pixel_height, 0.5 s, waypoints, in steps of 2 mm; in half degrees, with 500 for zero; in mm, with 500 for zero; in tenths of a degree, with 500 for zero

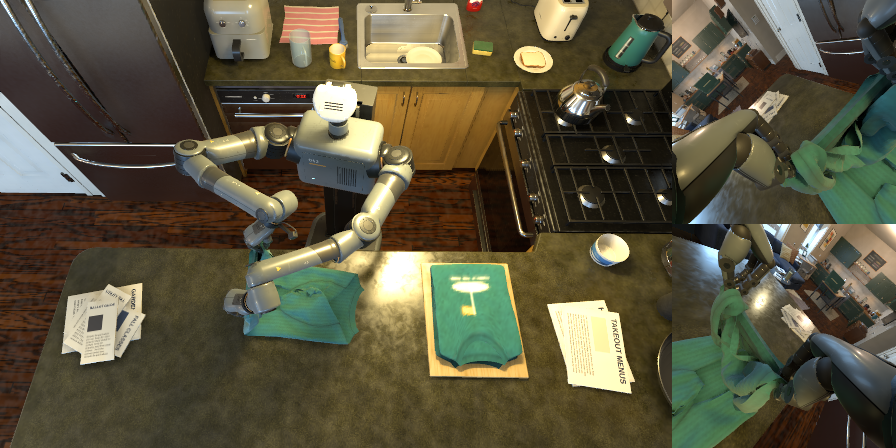R -260 1225 538, 0 100 0, -92 0 -39, 0, tips 15 35 124, 24 49 124, 6 49 126, -14 43 57. L -296 1220 345, 0 100 -1, 98 -1 -22, 1, tips 16 -32 124, 24 -49 124, 6 -50 126, -13 -48 121. Base. Camera 1459, -1 89 46, 100 1 0

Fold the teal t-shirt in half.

R267247119t509544477i498479489m500479486r500500500 L250305120500499500499t507457478i498524487m500514492r500501500
